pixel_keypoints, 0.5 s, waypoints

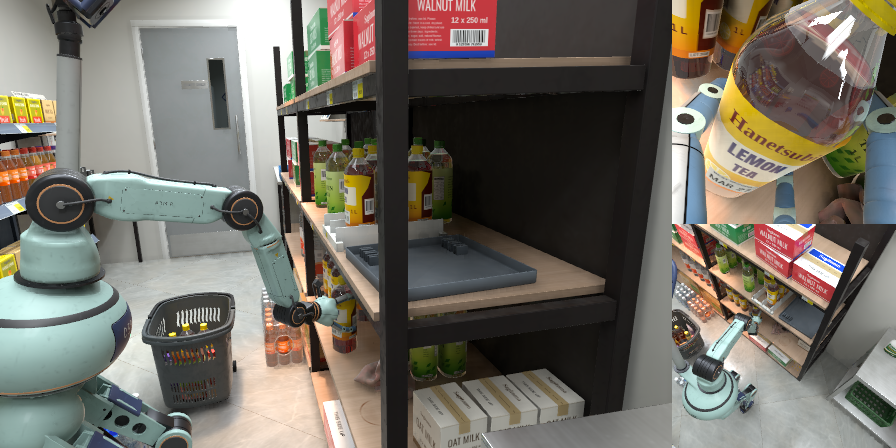R 36 283 1425, 67 12 74, 72 13 -68, 101, tips 0 -56 153, 51 30 152, -52 31 152. Base. Camera 1204, -4 -97 -24

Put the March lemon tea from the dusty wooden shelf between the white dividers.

R485628500500620494521632505t500534498i486486501m513485501 B500500500
